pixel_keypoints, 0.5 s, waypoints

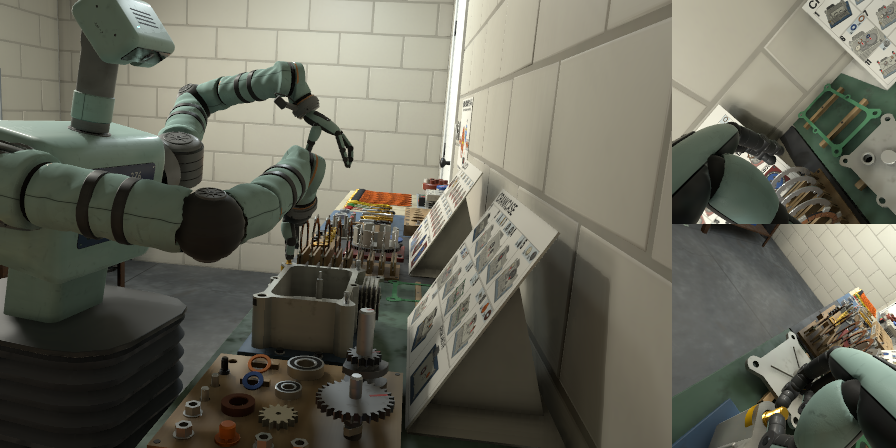R -88 68 1142, -6 98 17, -6 -17 98, 1, tips 15 27 90, 16 45 91, 5 36 56. L -23 -140 1350, -6 98 18, -99 -8 11, 81, tips 13 10 103, 18 -89 104, 3 -90 105. Camera 1241, 6 -98 -18

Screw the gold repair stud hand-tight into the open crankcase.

R456459495449553503456552491t501509496i501492494m500501498 L492325500467404500511408500
